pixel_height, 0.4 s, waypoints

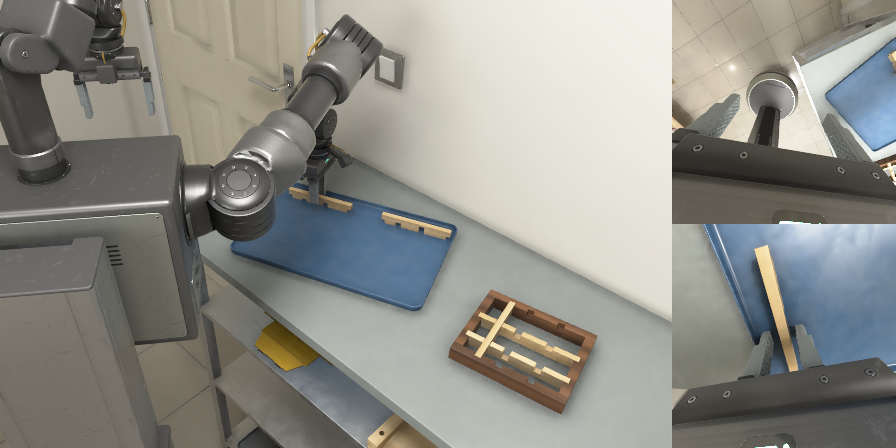R -37 908 1254, 0 100 0, -41 0 -91, 31. L -426 598 1111, 0 100 0, 99 0 13, 110. Base. Camera 938, 1 62 78, 100 -1 0

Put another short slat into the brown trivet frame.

R317196024500500500500 L119109340 B500500500
